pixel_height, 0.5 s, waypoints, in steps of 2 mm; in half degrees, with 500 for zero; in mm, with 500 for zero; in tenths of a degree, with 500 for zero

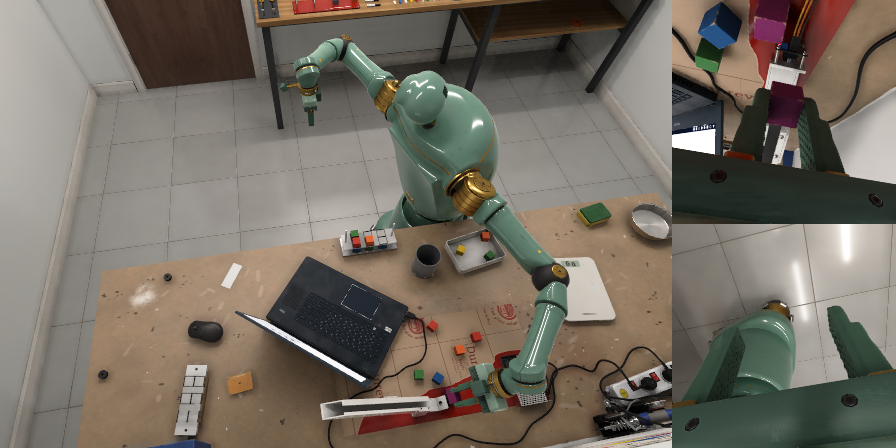R -98 1124 1184, 0 100 0, -17 0 99, 68. L 327 1184 192, -61 79 -10, 16 0 -99, 24. Base. Camera 2036, 0 85 53, 100 0 0

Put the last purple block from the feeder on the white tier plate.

R309115456 L456388437501506497490 B500500500
